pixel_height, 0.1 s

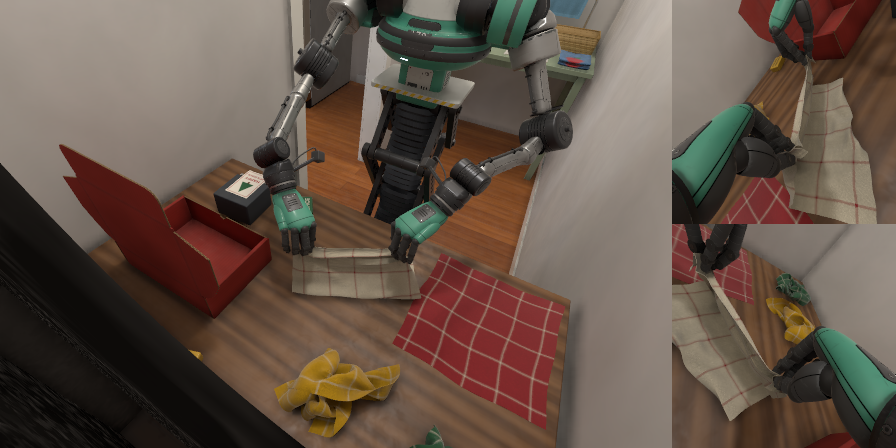R -49 578 509, 7 99 -13, 47 -15 -87, 0, tips 14 41 124, 22 53 127, 4 52 126, -13 47 122, -28 49 109. L 163 576 503, -13 99 -7, 88 15 46, 0, tips 14 -39 125, 22 -51 126, 4 -51 127, -12 -47 122, -28 -49 109. Base. Camera 694, 3 70 71, 100 -4 0

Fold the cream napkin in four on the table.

R305245106505490504500t502510497i499491497m500496498r500501500l500500500 L397249107502503495501t502486496i498510497m500504498r500500500 B500500500
